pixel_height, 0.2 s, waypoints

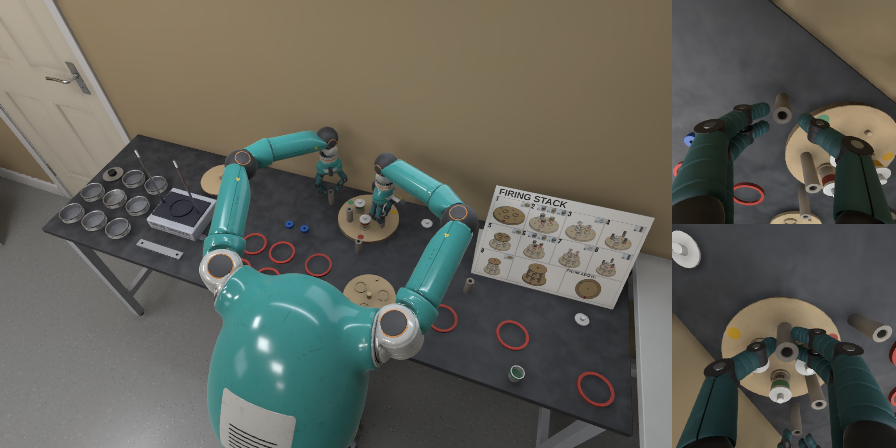R 107 1115 922, -1 100 -1, -67 -1 -74, 14, tips 0 -15 145, 12 16 147, -12 15 147. L -70 1121 1062, 0 100 0, 99 0 14, 31, tips 0 24 146, 12 -23 146, -12 -24 147. Base. Camera 1200, -4 78 62, 100 5 0

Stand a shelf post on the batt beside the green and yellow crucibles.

R382217071498500501486t500504499i500495498m500495499 L331192053500499501495t500500500i500502501m500503501 B500500500
